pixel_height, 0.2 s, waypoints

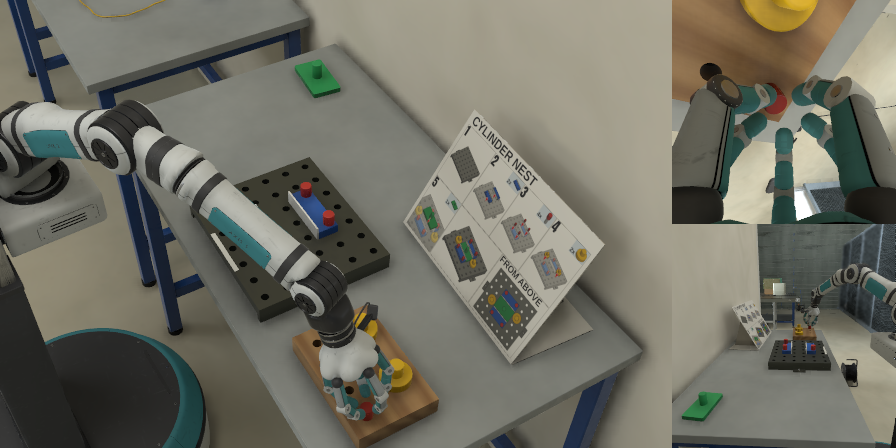R 49 1285 839, 31 93 -22, 9 -25 -96, 34, tips 0 -25 147, 24 -8 147, 15 20 146, -15 21 146, -24 -8 147. Base. Camera 1372, 0 71 70, 100 0 0

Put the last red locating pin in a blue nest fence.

R365406068500500500501t500499500i500500500m500500500r500500500l500500500 B500500500
